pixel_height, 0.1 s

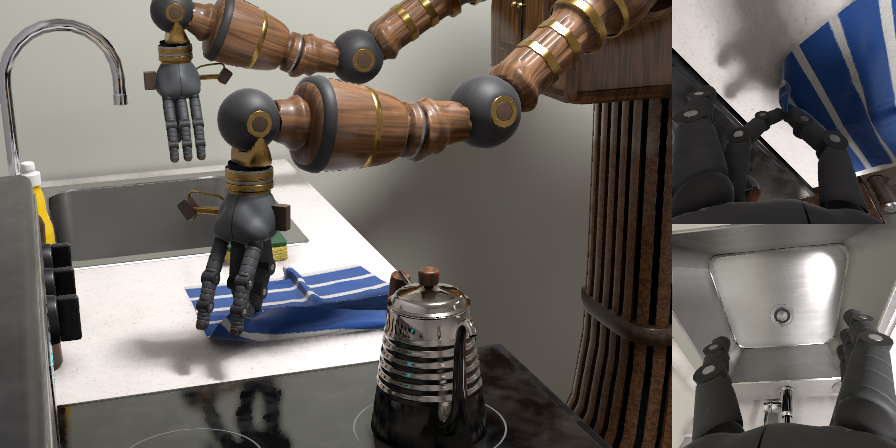R -287 440 1948, 0 100 0, 26 0 -96, 126, tips 0 -75 145, 23 74 147, 0 74 147, -23 74 147. L -123 508 1326, -4 100 -5, 40 6 92, 0, tips 0 10 146, 23 -81 144, 0 -6 147, -23 -79 144. Camera 570, -1 29 96, 100 3 0

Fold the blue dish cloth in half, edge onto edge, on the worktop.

R181142130 L243326038498501501500t500486493i500501500m500519490r500501500
